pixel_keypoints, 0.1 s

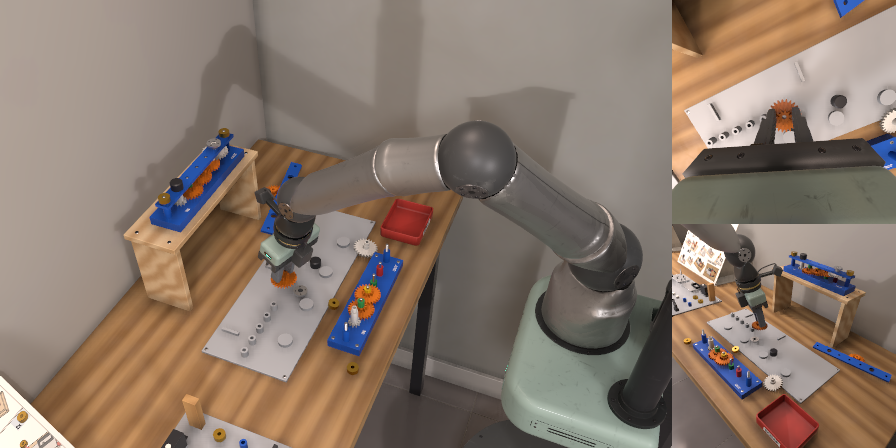R -103 91 1324, -19 59 78, 68 -50 54, 22. Camera 1025, -2 -74 -67

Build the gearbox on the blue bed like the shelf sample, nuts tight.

R483509491471564501480557490
